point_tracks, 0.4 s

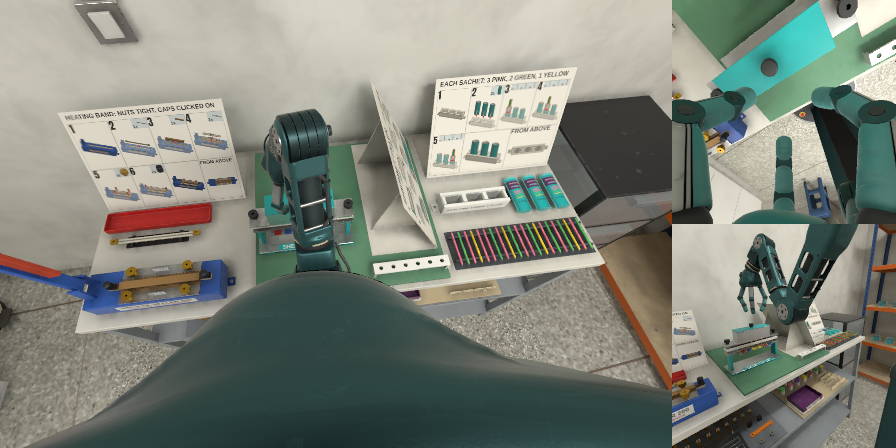R -86 -67 655, 1 46 89, 57 72 -38, 60, tips 0 -38 152, 33 19 152, -33 19 152. Base. Head -7 62. Camera 828, 0 -47 -88
0: (286.2, 155.2, 0.549)
1: (285.5, 179.3, 0.671)
2: (304.9, 204.8, 0.640)
3: (0.000, -0.038, 0.152)
4: (0.033, 0.019, 0.152)
5: (-0.033, 0.019, 0.152)
base: (0.000, 0.000, 0.000)
head: (-0.121, 1.082)

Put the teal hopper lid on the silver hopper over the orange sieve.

0: (282.2, 136.5, 0.508)
1: (282.2, 165.7, 0.630)
2: (302.9, 192.3, 0.599)
